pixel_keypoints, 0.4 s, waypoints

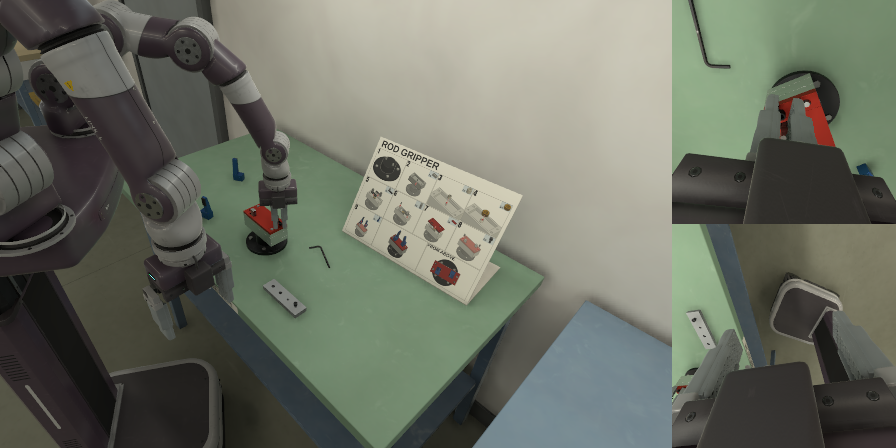R -217 134 654, -3 78 62, -69 43 -58, 94. L -151 -4 1125, -4 78 62, -99 6 -14, 13. Base. Camera 1602, 3 -79 -62

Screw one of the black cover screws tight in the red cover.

R347541500 L444439504443500495449491512
